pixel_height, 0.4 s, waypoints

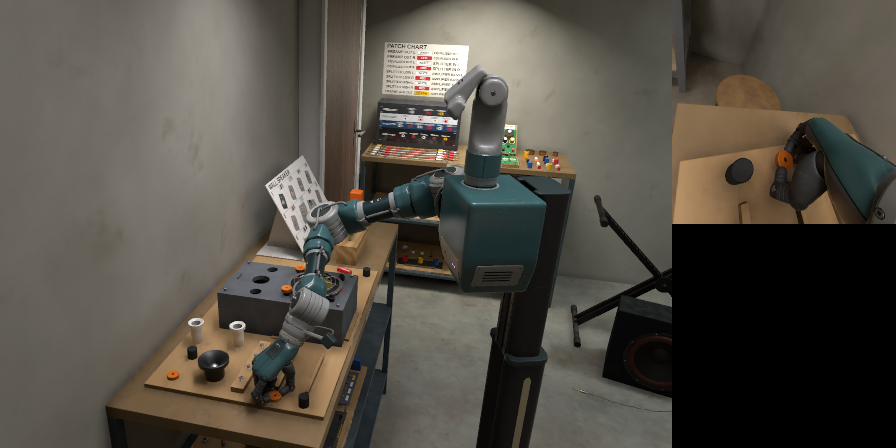R -117 824 988, 1 100 0, -80 0 -60, 12, tips 18 28 106, 18 65 108, 7 44 72, -10 40 64, -21 39 57. Base. Camera 836, 1 37 93, 100 -2 0

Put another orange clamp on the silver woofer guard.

R273390034500500500488t500506498i501492497m500500495r500500496l501501497 B500500500
